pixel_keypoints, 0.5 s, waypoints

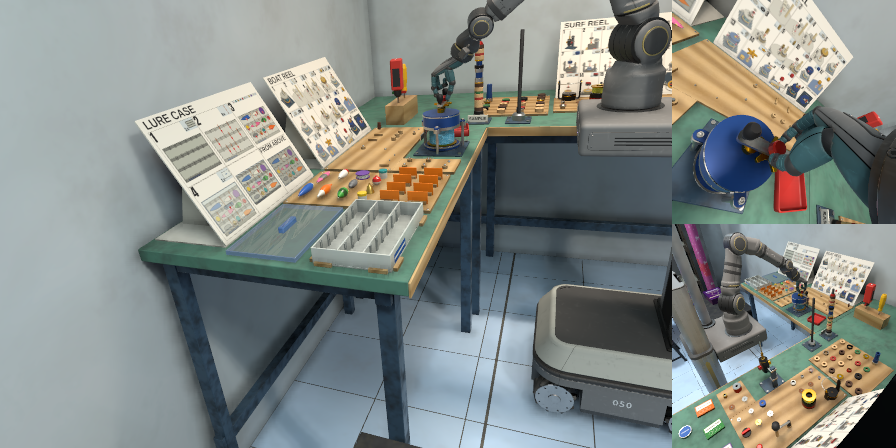R 311 -368 1371, 12 91 39, -76 -17 62, 6, tips 12 27 104, 13 54 105, 6 38 53. Base. Camera 1223, -11 -90 -42

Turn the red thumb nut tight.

R604243497605310500605307499t504512497i502486496m500500500 B500500500
